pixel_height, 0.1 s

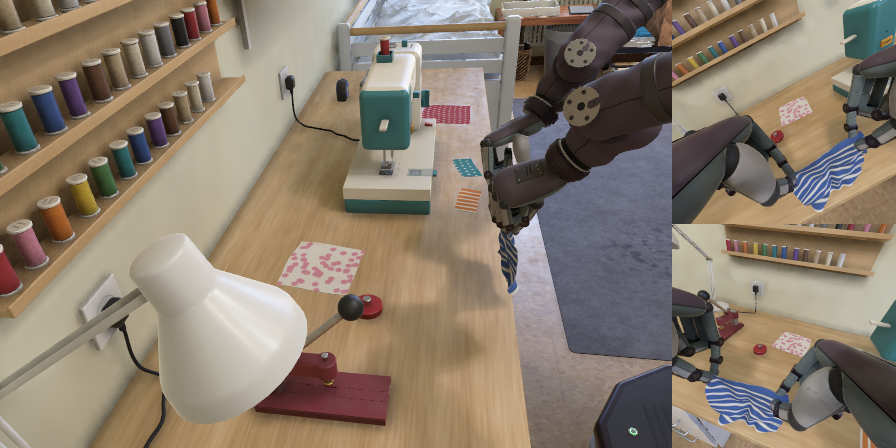R 263 510 840, -11 88 -46, -98 -2 19, 0, tips 14 35 140, 15 45 142, 7 38 65, -9 37 58, -23 36 52. L 244 503 726, 1 98 21, 98 3 -18, 0, tips 14 -36 140, 15 -46 142, 7 -37 65, -9 -36 58, -23 -35 52. Camera 674, -5 55 84, 100 8 0

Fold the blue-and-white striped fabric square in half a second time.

R526199154500500498501t502511497i502488494m500500500r500500500 L536230163500500497500t502490497i502512494m500500501r500500500l500500500
